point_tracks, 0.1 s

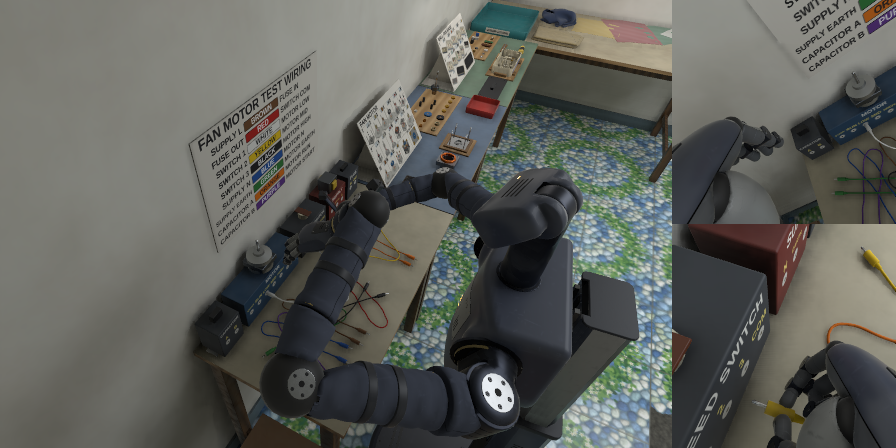R -39 58 1536, -56 67 48, 43 -27 86, 0, tips 17 35 106, 19 55 108, 7 45 62, -10 43 55, -22 42 51. L -36 78 943, -1 71 70, 93 27 -25, 96, tips 15 12 123, 21 -106 124, 4 -106 125, -13 -107 122, -28 -104 102. Camera 1166, 1 -71 -70
0: (343.4, 216.3, 1.478)
1: (322.6, 240.5, 1.527)
2: (325.2, 238.8, 1.545)
3: (0.017, 0.035, 0.106)
4: (0.019, 0.055, 0.108)
5: (0.007, 0.045, 0.062)
6: (-0.010, 0.043, 0.055)
7: (-0.022, 0.042, 0.051)
10: (317.4, 219.4, 0.859)
11: (343.4, 267.2, 0.929)
12: (293.9, 251.7, 0.958)
13: (0.015, 0.012, 0.123)
14: (0.021, -0.106, 0.124)
15: (0.004, -0.106, 0.125)
16: (-0.013, -0.107, 0.122)
17: (-0.028, -0.104, 0.102)

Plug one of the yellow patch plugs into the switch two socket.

0: (340.8, 219.3, 1.476)
1: (320.0, 243.5, 1.524)
2: (322.6, 241.8, 1.542)
3: (0.019, 0.045, 0.101)
4: (0.021, 0.044, 0.102)
6: (-0.010, 0.043, 0.056)
7: (-0.021, 0.041, 0.051)
10: (317.5, 219.4, 0.859)
11: (343.6, 267.2, 0.928)
12: (294.0, 251.7, 0.958)
